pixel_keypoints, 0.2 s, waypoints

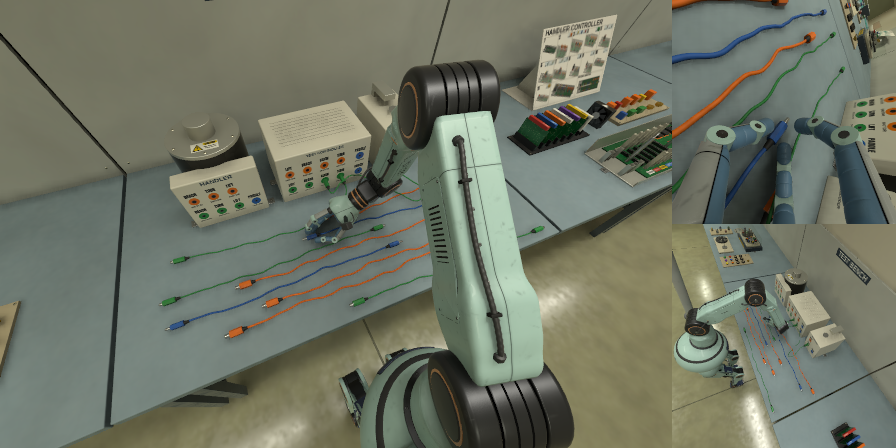R -64 26 768, -76 57 30, -58 -81 7, 28, tips 0 -22 146, 19 11 146, -19 11 147. Base. Head -22 55. Camera 669, 0 -57 -82

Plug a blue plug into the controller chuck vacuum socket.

R509477503483524503472501504t500499500i501500500m500500500 B500500500
